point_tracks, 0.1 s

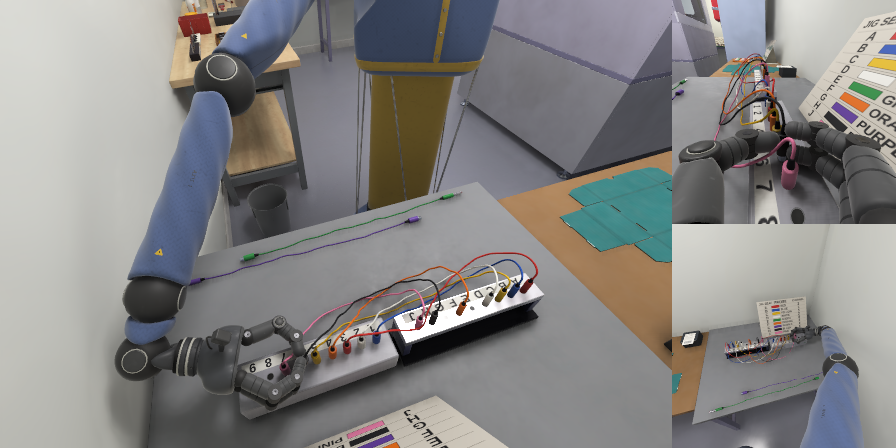R -58 246 544, 97 12 20, 5 73 -69, 6, tips 0 -16 159, 15 10 161, -15 14 160. Base. Camera 652, -5 -68 -73
0: (233.9, 357.0, 0.521)
1: (303.0, 352.0, 0.553)
2: (302.6, 366.9, 0.535)
3: (0.000, -0.016, 0.159)
4: (0.015, 0.010, 0.161)
5: (-0.015, 0.014, 0.160)
base: (0.000, 0.000, 0.000)

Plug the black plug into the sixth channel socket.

0: (231.2, 357.5, 0.521)
1: (300.4, 354.2, 0.552)
2: (300.1, 365.7, 0.538)
3: (0.000, -0.009, 0.156)
4: (0.015, 0.004, 0.158)
5: (-0.015, 0.009, 0.158)
